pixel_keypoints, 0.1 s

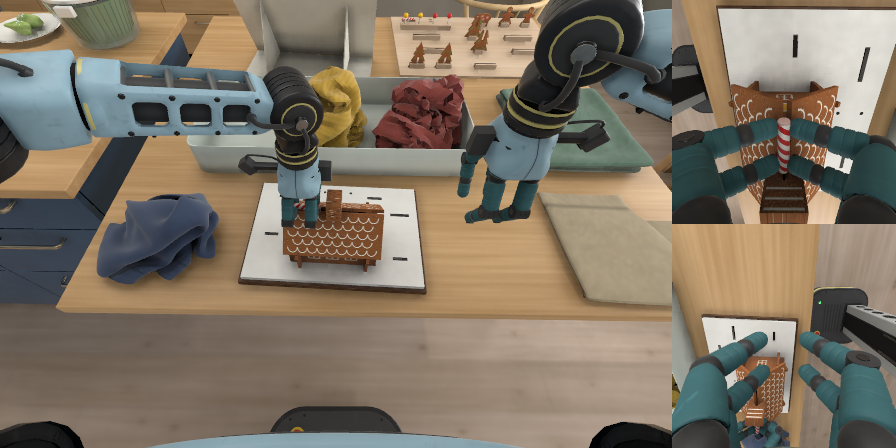R 202 -31 434, 0 57 82, 0 82 -57, 28, tips 19 -23 131, 19 22 131, -19 23 131, -19 -22 131. L -56 -22 567, 0 57 82, 6 -82 57, 6, tips 19 11 109, 19 -12 109, -19 -11 109, -19 11 109. Base. Head 0 55. Camera 580, 0 -57 -82

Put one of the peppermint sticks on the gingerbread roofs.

R686361500639444503649488497t500500500i500500500m500499500r500500500 L462410503469471505468491500t500503500i500497500m500497500r500503500 B500500500
